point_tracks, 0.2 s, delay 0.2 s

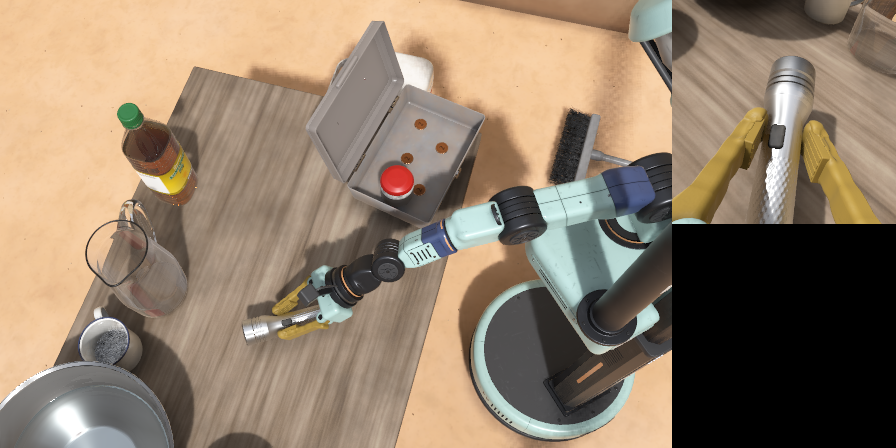R -85 164 1183, -75 48 45, -25 -84 47, 28. Camera 2081, -8 -39 -92
0: (338.0, 288.6, 1.129)
1: (288.0, 332.6, 1.172)
2: (281.8, 306.8, 1.195)

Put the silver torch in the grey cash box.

0: (337.4, 283.2, 1.108)
1: (284.6, 320.5, 1.157)
2: (282.0, 309.6, 1.167)
